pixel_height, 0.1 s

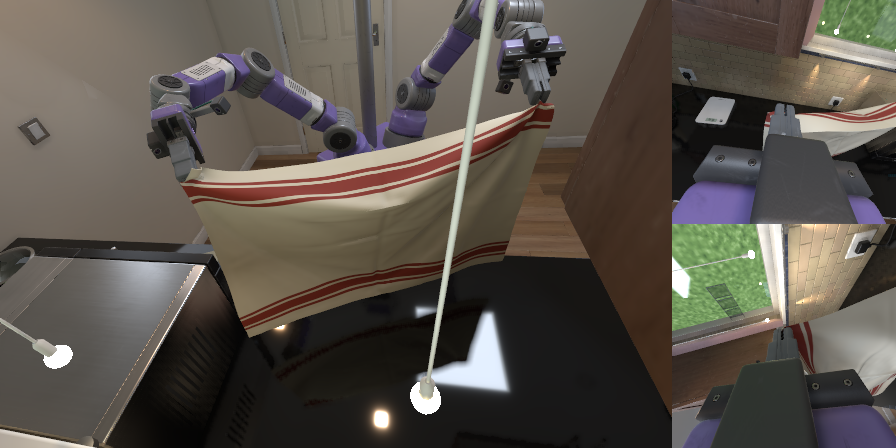R -266 255 418, 37 21 -90, -8 98 20, 2. L 309 251 542, -16 27 -95, -99 0 16, 2. Camera 754, -9 68 73, 99 13 0

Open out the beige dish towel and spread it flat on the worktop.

R186174499500500500502 L538093503500500500502
